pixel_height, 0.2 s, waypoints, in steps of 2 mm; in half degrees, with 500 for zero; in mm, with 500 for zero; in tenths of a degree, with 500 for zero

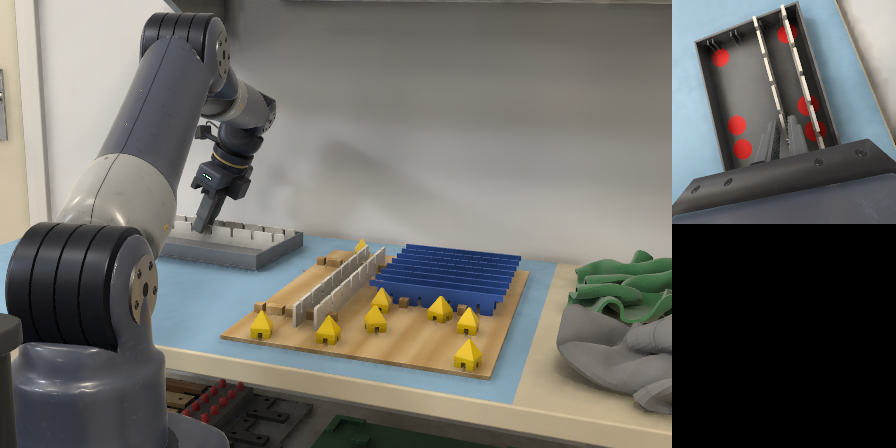R -225 333 1366, -39 90 17, 40 0 92, 14. Base. Camera 1171, 0 23 97, 100 -2 0

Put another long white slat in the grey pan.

R202214427 B500500500
